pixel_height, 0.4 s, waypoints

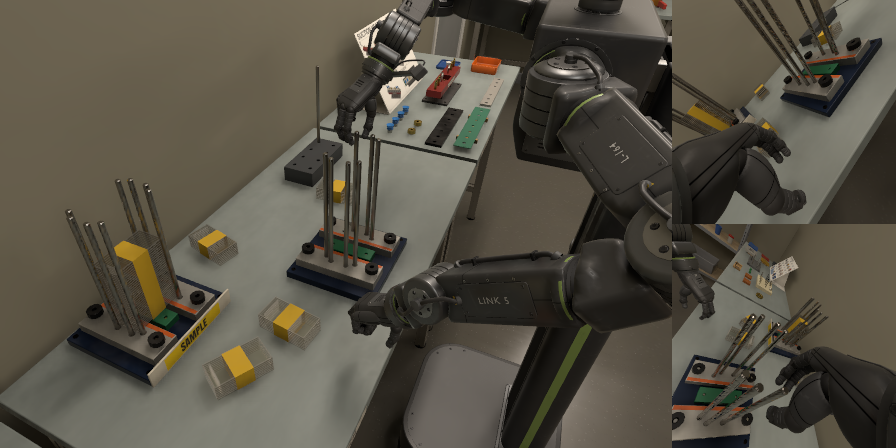R 45 414 829, 1 100 0, -83 0 -56, 25, tips 12 21 104, 20 58 105, 5 58 105, -8 34 55, -18 33 50. L 72 617 499, 0 100 0, 76 0 -65, 43, tips 13 -11 104, 20 -67 105, 5 -67 105, -8 -34 55, -18 -33 50. Base. Camera 691, 0 61 79, 100 -1 0

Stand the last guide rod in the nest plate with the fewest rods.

R356120305500501500501t500499500i500501500m500501500r500500499l500500500 L375332073500500500499t500500500m500500500l500500500 B500500500
